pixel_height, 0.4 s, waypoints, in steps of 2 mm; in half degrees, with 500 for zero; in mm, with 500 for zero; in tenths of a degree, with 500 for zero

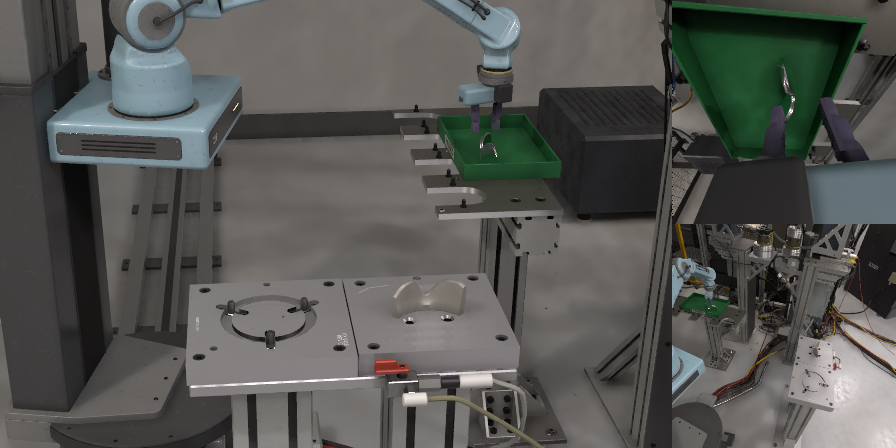R 324 755 2147, 0 100 0, -93 1 -37, 36. Base. Camera 1508, 0 42 91, 100 0 0

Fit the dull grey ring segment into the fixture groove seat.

R485077434500523501500 B500500500
